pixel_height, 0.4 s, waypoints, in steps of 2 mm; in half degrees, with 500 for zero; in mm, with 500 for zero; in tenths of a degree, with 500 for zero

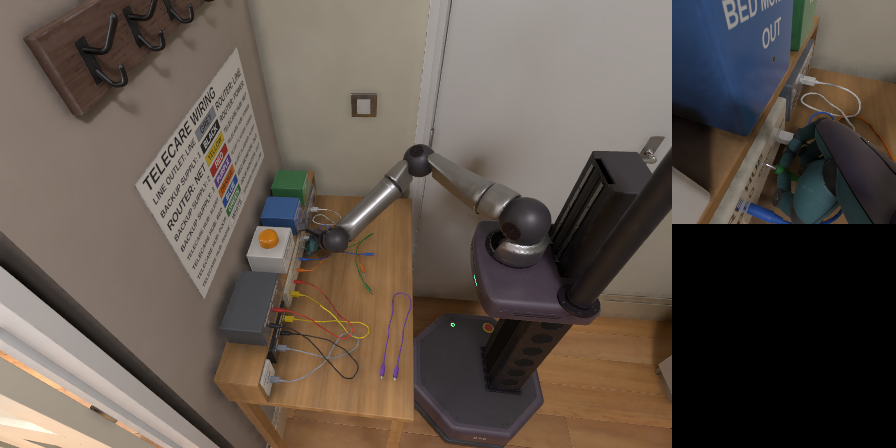R -165 1017 827, -54 84 -2, 11 9 99, 0, tips 16 36 107, 20 54 109, 7 45 63, -10 43 56, -22 42 51. Base. Camera 1845, -5 73 68, 100 6 0

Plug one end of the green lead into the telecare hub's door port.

R309249414500500500501t503510495i501491494r500500499l500500500
